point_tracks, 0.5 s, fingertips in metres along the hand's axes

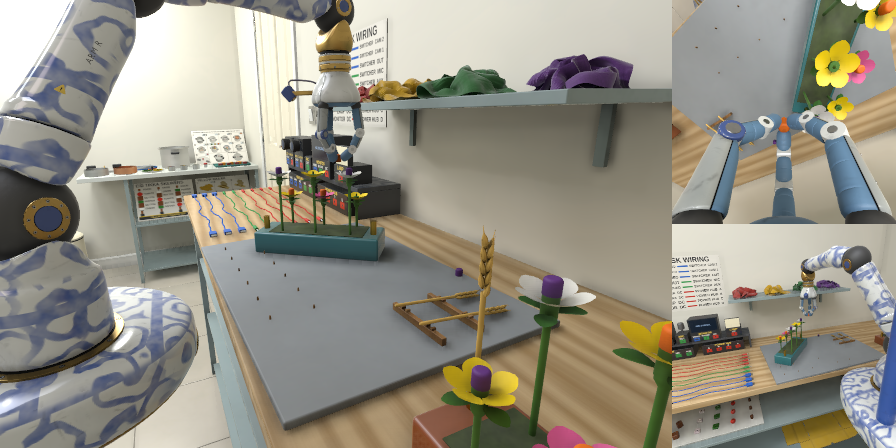R 2 -136 757, 3 96 26, 60 -23 77, 9, tips 0 -12 146, 10 6 146, -12 7 146. Base. Camera 323, -3 -96 -28
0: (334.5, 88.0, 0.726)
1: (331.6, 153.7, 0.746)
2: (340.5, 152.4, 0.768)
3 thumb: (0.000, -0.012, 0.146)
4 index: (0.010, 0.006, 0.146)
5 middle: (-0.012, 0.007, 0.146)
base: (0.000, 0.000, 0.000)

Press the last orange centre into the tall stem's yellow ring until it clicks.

0: (309.0, 89.6, 0.790)
1: (308.4, 149.8, 0.814)
2: (314.0, 149.0, 0.830)
3 thumb: (0.000, -0.007, 0.143)
4 index: (0.002, 0.003, 0.142)
5 middle: (-0.003, 0.002, 0.142)
